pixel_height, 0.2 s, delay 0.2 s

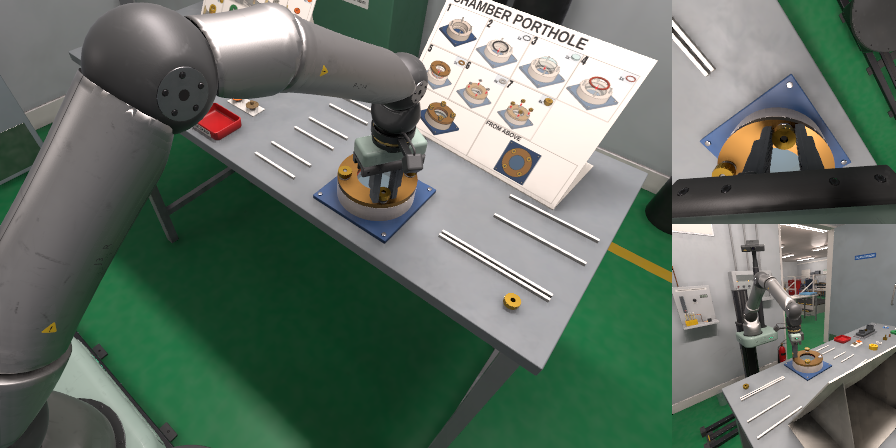R 98 548 544, 0 100 0, -95 0 -33, 25. Base. Camera 621, 2 76 65, 100 -2 0

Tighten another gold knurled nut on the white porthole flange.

R383191073500599500487
